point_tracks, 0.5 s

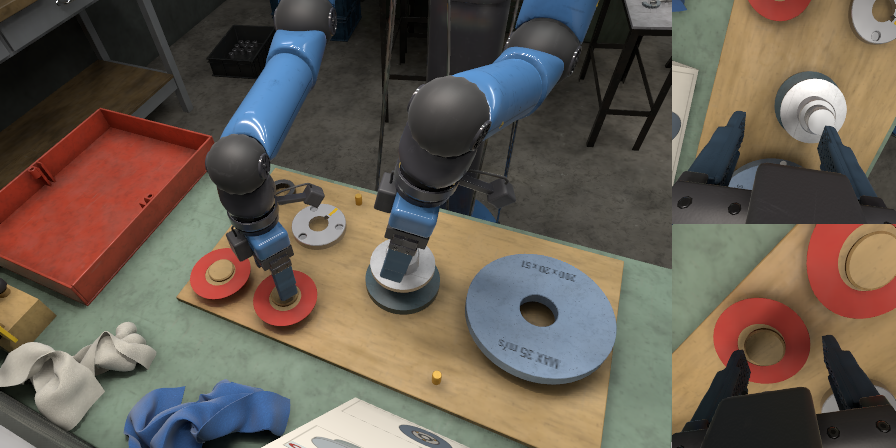R -96 79 750, 11 69 72, -54 -56 63, 72. L 84 31 628, -10 59 80, 29 -75 60, 72. Base. Camera 1526, -10 -64 -76
0: (256.4, 220.7, 0.664)
1: (288.0, 292.0, 0.721)
2: (261.3, 255.5, 0.779)
10: (420.6, 187.1, 0.533)
11: (405.2, 220.3, 0.656)
12: (390.8, 274.5, 0.601)
base: (0.000, 0.000, 0.000)

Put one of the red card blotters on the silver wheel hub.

0: (244.6, 221.7, 0.664)
1: (292.0, 276.4, 0.739)
2: (237.2, 272.1, 0.759)
10: (365.9, 204.7, 0.551)
11: (361.4, 233.1, 0.674)
12: (340.9, 286.3, 0.621)
